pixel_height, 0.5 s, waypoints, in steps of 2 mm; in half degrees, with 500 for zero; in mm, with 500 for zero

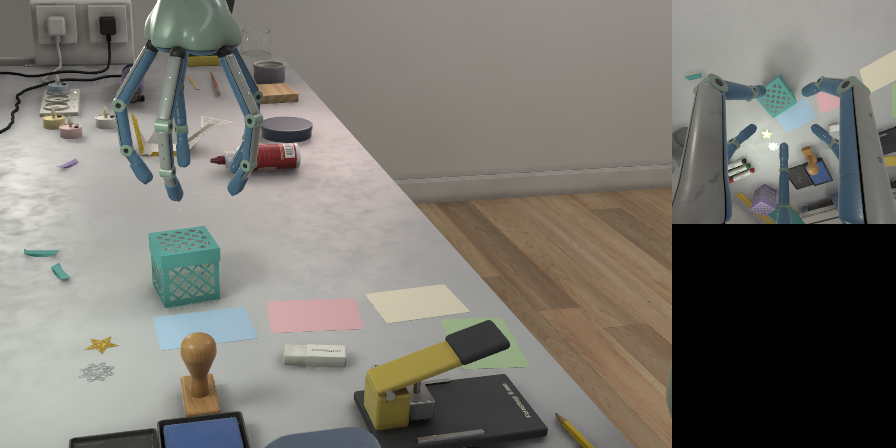R -139 315 868, -1 100 1, 38 1 -92, 89, tips 0 -51 192, 48 -16 191, 30 41 191, -30 41 191, -48 -16 191. Camera 1212, 1 39 92, 100 -3 0

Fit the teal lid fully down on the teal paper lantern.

R205157458500500499501t500500500i500500500m499500500r500500500l501500500
